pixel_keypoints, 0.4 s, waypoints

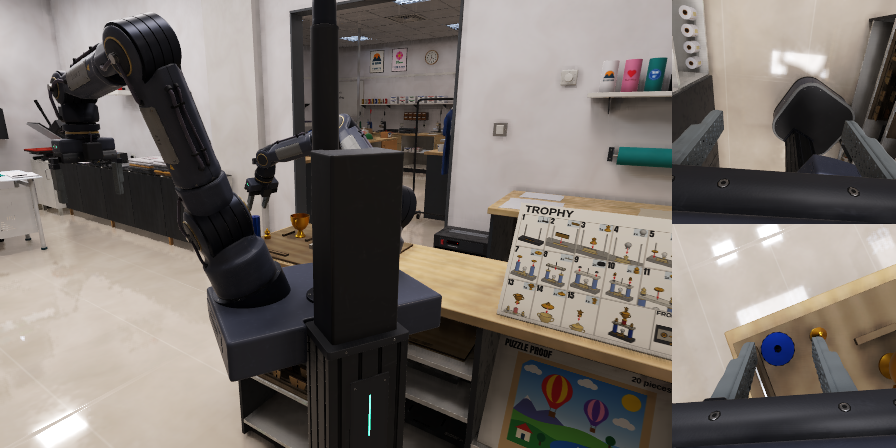R -298 -69 1539, -30 73 61, 79 -16 59, 51. L -547 -69 915, 0 96 27, 58 -22 79, 110. Base. Camera 1361, 0 -96 -27

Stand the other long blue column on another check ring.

R424439506409478506426474506 L248372500 B500500500
